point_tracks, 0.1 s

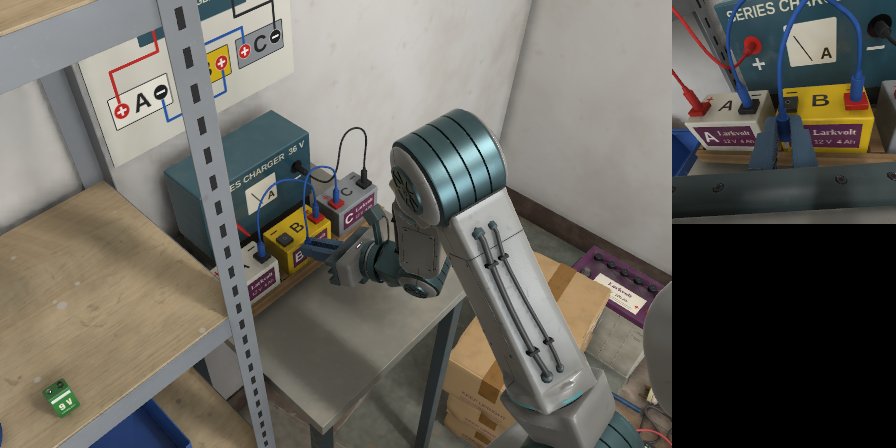R -44 41 1073, -81 -14 57, 55 -52 66, 12. Base. Camera 907, -1 -70 -72
0: (367.6, 257.9, 1.005)
1: (305.1, 251.1, 1.062)
2: (315.4, 241.4, 1.083)
base: (0.000, 0.000, 0.000)

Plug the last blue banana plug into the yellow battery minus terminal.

0: (366.2, 246.3, 1.005)
1: (303.3, 239.6, 1.059)
2: (309.1, 232.7, 1.072)
